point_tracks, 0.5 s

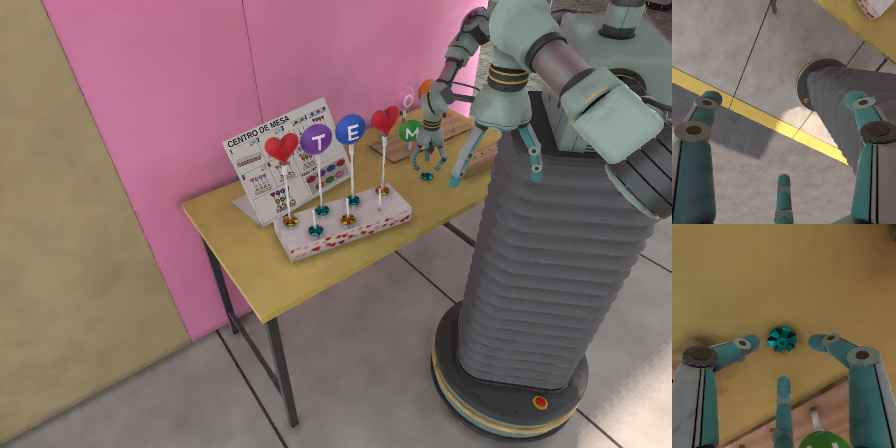R 328 -215 1619, 5 75 66, -79 -38 48, 63, tips 0 -39 146, 34 20 146, -35 20 147. L 272 -107 804, 4 75 66, -7 -66 75, 142, tips 0 82 146, 71 -41 147, -71 -41 147. Base. Camera 988, -4 -75 -66
0: (429.6, 133.8, 1.540)
1: (436.9, 166.9, 1.599)
2: (416.3, 159.6, 1.639)
3: (0.000, -0.039, 0.146)
4: (0.034, 0.020, 0.146)
5: (-0.035, 0.020, 0.147)
10: (501.5, 100.4, 0.725)
11: (473.8, 139.5, 0.865)
12: (503.6, 190.4, 0.743)
13: (0.000, 0.082, 0.146)
14: (0.071, -0.041, 0.147)
15: (-0.071, -0.041, 0.147)
base: (0.000, 0.000, 0.000)

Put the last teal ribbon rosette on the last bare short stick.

0: (429.0, 143.5, 1.566)
1: (437.1, 174.5, 1.631)
2: (414.9, 169.6, 1.660)
3: (0.000, -0.040, 0.146)
5: (-0.034, 0.020, 0.147)
10: (501.5, 100.3, 0.725)
11: (473.9, 139.4, 0.865)
12: (503.6, 190.4, 0.743)
13: (0.000, 0.082, 0.147)
base: (0.000, 0.000, -0.001)
